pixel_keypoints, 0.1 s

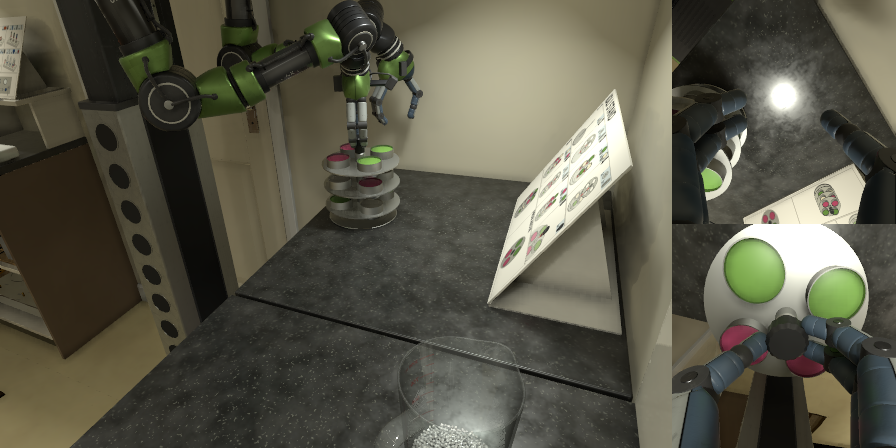R 50 -190 977, 7 88 47, -8 48 -87, 25, tips 0 -20 145, 12 22 146, -12 21 146. L 152 -273 1120, 8 88 48, 94 -22 25, 60, tips 0 39 145, 12 -38 146, -12 -38 147. Base. Camera 1353, -7 -88 -48

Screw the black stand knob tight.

R519286499525367491518373509t500511496i500490497m500490497 L559262500576333501544340499t500499500i500500500m500499500 B500500500
